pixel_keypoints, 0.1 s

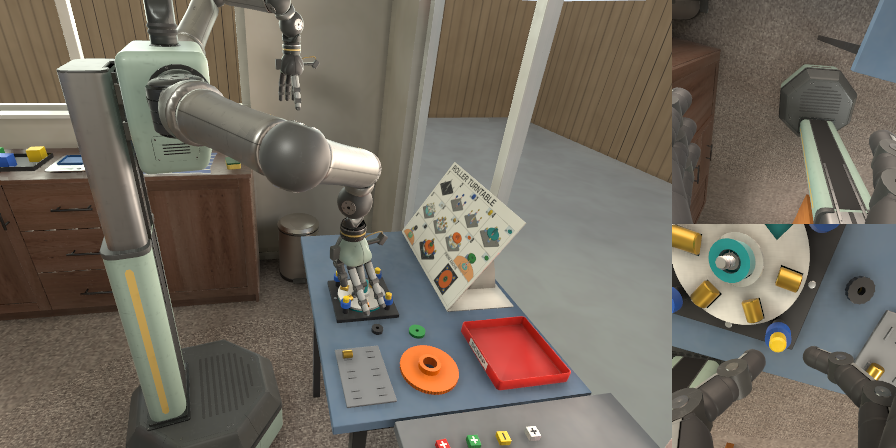R 34 155 961, -3 88 48, 55 42 -72, 28, tips 0 -23 145, 23 97 134, 0 22 146, -23 97 134. L -149 -421 1329, -4 88 48, 34 47 -82, 126, tips 0 76 145, 23 -74 147, 0 -74 147, -23 -74 147. Base. Camera 696, 4 -87 -48

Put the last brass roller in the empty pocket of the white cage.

R515551455508607456516623458t500500500i500504497m500499500r500506495 L455259499461322499451309499 B500500500
